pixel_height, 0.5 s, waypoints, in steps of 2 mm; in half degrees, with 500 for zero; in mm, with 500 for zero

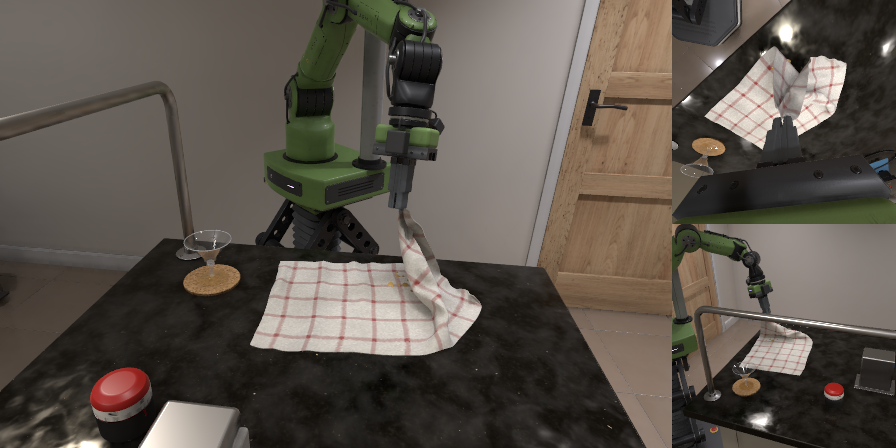R 109 282 696, -9 96 -25, 85 -5 -52, 2. Camera 1340, 1 42 91, 100 -1 0

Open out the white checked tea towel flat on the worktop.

R340210517497549511501
